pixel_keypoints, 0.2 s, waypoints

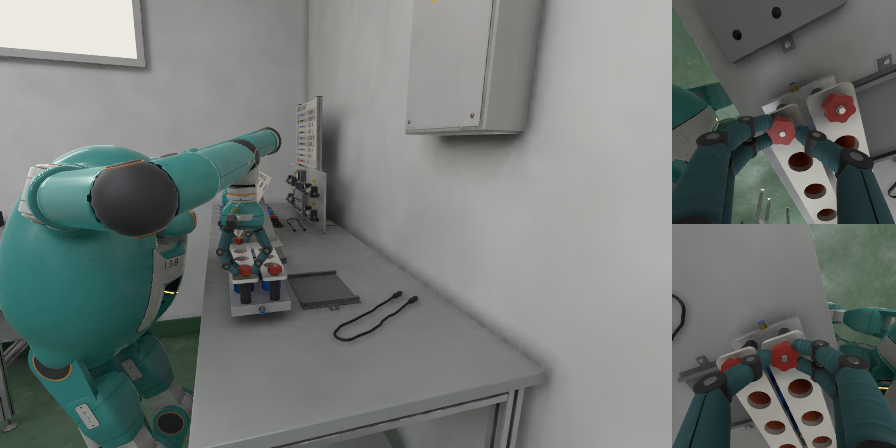R -196 94 763, -2 98 22, -100 -2 -1, 22, tips 0 -21 145, 12 18 146, -12 18 146. L -272 37 1000, -3 98 22, 99 6 -15, 22, tips 0 20 145, 12 -20 146, -12 -18 146. Base. Camera 390, 2 -98 -22

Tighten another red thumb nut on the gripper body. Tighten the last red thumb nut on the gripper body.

R407481499414564491404561507t500515495i500490497m500487496 L402455500407519495401517505t500483493i500514495m500512496 B500500500
